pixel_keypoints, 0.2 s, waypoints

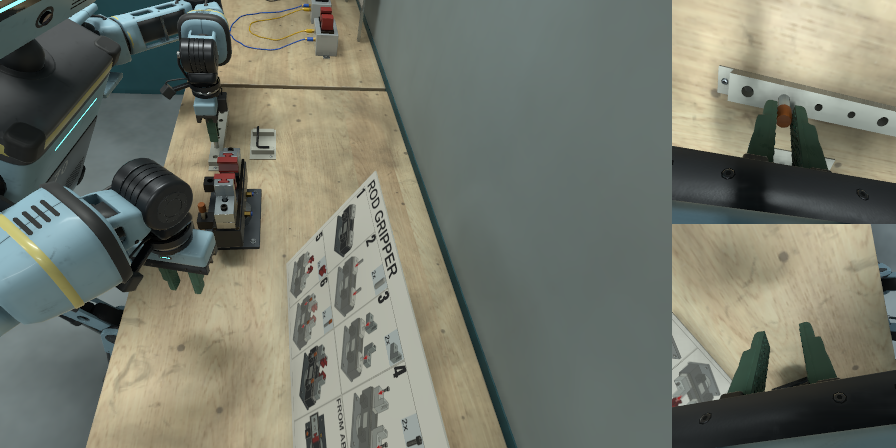R -245 98 640, -9 65 76, -99 -15 1, 30. L -314 -231 1005, -8 65 76, -11 -76 64, 15. Base. Camera 694, 9 -65 -75

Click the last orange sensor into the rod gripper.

R335519499 L369296491378357488378364497 B499500500
